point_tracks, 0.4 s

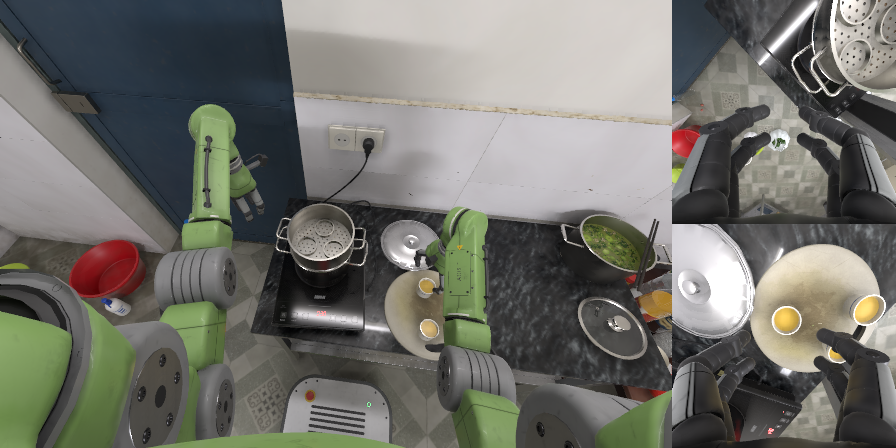R 284 148 821, -1 57 82, 41 75 -52, 73, tips 18 -45 147, 18 44 146, -18 44 147, -18 -45 147. L -234 -41 753, 5 60 80, 63 60 -50, 31, tips 18 24 147, 18 -24 147, -18 -23 146, -18 24 147. Base. Camera 1663, 0 -56 -83
0: (444.4, 253.7, 0.722)
1: (422.0, 260.0, 0.845)
2: (440.5, 286.7, 0.797)
3: (0.018, -0.045, 0.147)
4: (0.018, 0.044, 0.146)
5: (-0.018, 0.044, 0.147)
6: (-0.018, -0.045, 0.147)
10: (233.7, 175.2, 0.658)
11: (253.5, 213.3, 0.741)
12: (244.6, 202.5, 0.766)
13: (0.018, 0.024, 0.147)
14: (0.018, -0.024, 0.147)
15: (-0.018, -0.023, 0.146)
16: (-0.018, 0.024, 0.147)
base: (0.000, 0.000, 0.000)

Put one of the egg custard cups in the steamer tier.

0: (443.0, 261.4, 0.757)
1: (422.1, 266.0, 0.880)
2: (439.4, 292.3, 0.832)
10: (230.0, 176.2, 0.656)
11: (250.2, 214.4, 0.739)
12: (241.3, 203.4, 0.764)
13: (0.018, 0.023, 0.147)
15: (-0.018, -0.024, 0.147)
16: (-0.018, 0.025, 0.146)
